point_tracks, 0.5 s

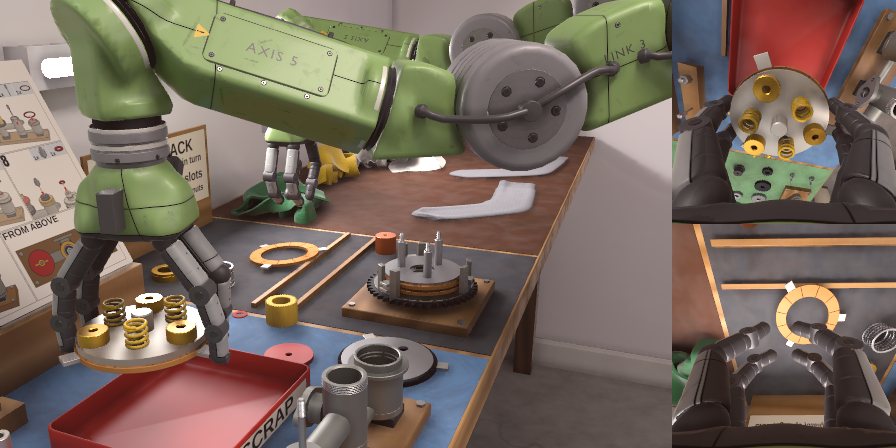R -70 -48 1158, 2 96 29, -39 27 -88, 23, tips 18 -22 145, 18 17 145, -18 17 145, -18 -17 145. L -159 92 592, 1 95 30, 99 4 -17, 102, tips 19 55 148, 18 -63 148, -18 -63 147, -18 68 148. Base. Camera 391, -1 -96 -29
0: (290.3, 122.7, 1.123)
1: (298.6, 191.5, 1.177)
2: (287.2, 197.7, 1.139)
3: (0.018, -0.022, 0.145)
4: (0.018, 0.017, 0.145)
5: (-0.018, 0.017, 0.145)
6: (-0.018, -0.017, 0.145)
10: (134.0, 194.8, 0.556)
11: (216.7, 335.3, 0.582)
12: (81.9, 326.4, 0.602)
13: (0.019, 0.055, 0.148)
14: (0.018, -0.063, 0.148)
15: (-0.018, -0.063, 0.147)
16: (-0.018, 0.068, 0.148)
base: (0.000, 0.000, 0.000)

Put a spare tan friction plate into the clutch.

0: (290.9, 129.6, 1.126)
1: (299.6, 197.2, 1.183)
2: (286.4, 204.7, 1.139)
3: (0.018, -0.023, 0.146)
4: (0.018, 0.023, 0.147)
5: (-0.018, 0.023, 0.147)
6: (-0.018, -0.023, 0.147)
10: (134.1, 193.3, 0.556)
11: (208.2, 333.5, 0.583)
12: (89.8, 325.6, 0.600)
13: (0.018, 0.038, 0.148)
14: (0.020, -0.032, 0.150)
15: (-0.016, -0.031, 0.149)
16: (-0.016, 0.031, 0.152)
